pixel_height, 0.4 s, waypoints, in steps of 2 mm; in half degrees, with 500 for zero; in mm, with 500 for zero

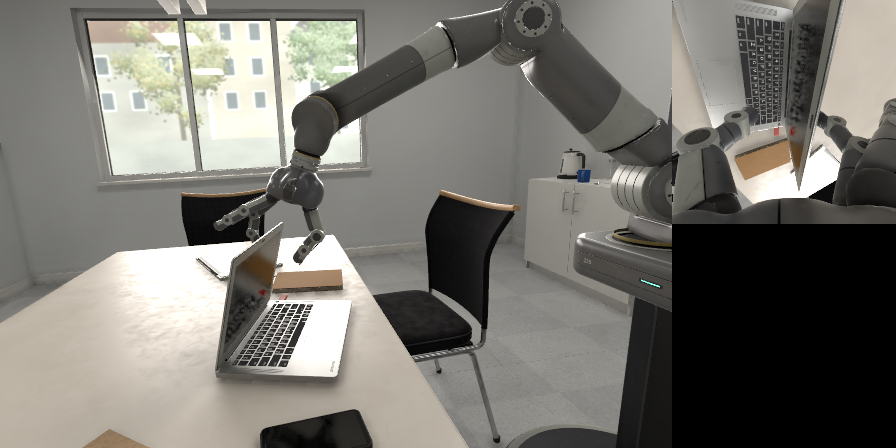R -130 195 737, -36 93 4, -93 -36 12, 72, tips 0 -48 174, 30 125 156, 0 48 177, -30 125 157. Camera 1120, -1 20 98, 100 5 0

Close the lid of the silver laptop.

R319264442499500495493t500500500m500494499r500500500
